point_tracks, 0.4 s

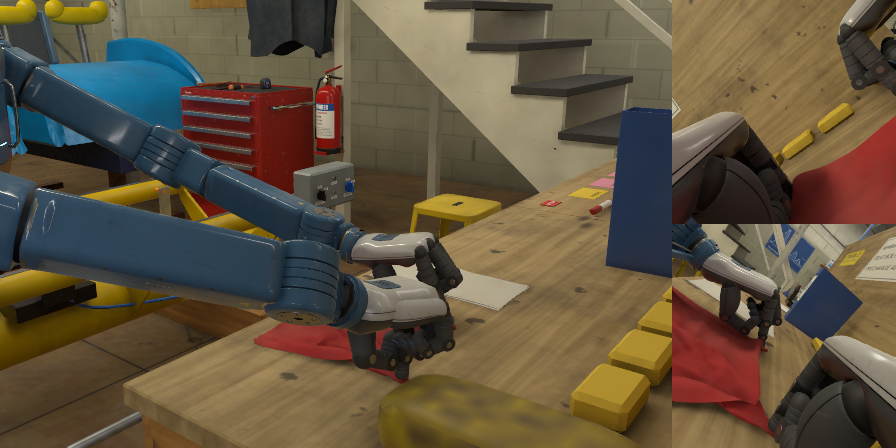R 99 202 980, 27 83 49, 69 -52 51, 0, tips 30 63 114, 26 59 173, 9 62 106, -14 57 94, -32 55 85. L 182 153 1163, 59 80 -10, -63 53 57, 0, tips 30 -63 114, 24 -68 177, 9 -62 105, -14 -57 94, -31 -55 85. Camera 1345, -1 -96 -28
0: (386.0, 300.5, 0.922)
1: (401.1, 371.4, 0.975)
2: (410.2, 362.6, 0.985)
3: (0.030, 0.063, 0.114)
4: (0.026, 0.059, 0.173)
5: (0.009, 0.062, 0.106)
6: (-0.014, 0.057, 0.094)
7: (-0.032, 0.055, 0.085)
10: (401.1, 256.3, 1.175)
11: (439.8, 317.2, 1.169)
12: (448.3, 311.7, 1.157)
13: (0.030, -0.063, 0.114)
14: (0.024, -0.068, 0.177)
15: (0.009, -0.062, 0.105)
16: (-0.014, -0.057, 0.094)
17: (-0.031, -0.055, 0.085)

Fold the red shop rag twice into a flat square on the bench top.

0: (386.3, 301.6, 0.923)
1: (401.2, 372.4, 0.976)
2: (410.3, 363.6, 0.986)
4: (0.025, 0.060, 0.174)
10: (401.4, 260.7, 1.177)
11: (440.0, 321.4, 1.171)
12: (448.6, 316.0, 1.160)
13: (0.030, -0.064, 0.115)
14: (0.024, -0.069, 0.177)
15: (0.009, -0.062, 0.106)
17: (-0.032, -0.055, 0.085)
